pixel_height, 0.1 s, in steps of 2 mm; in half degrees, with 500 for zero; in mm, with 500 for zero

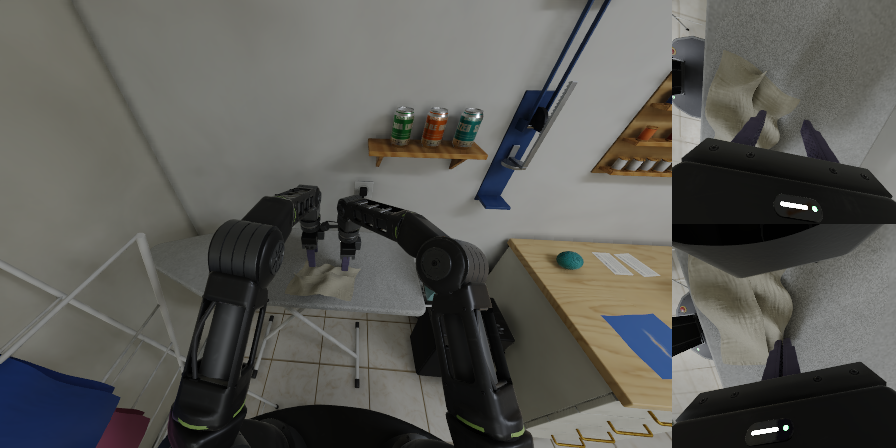R 33 654 528, -5 100 -4, 0 4 100, 2. L -84 627 555, 0 100 0, 4 0 100, 61. Camera 1560, 0 65 76, 100 0 0

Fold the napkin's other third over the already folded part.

R347262459499504500498 L312255467
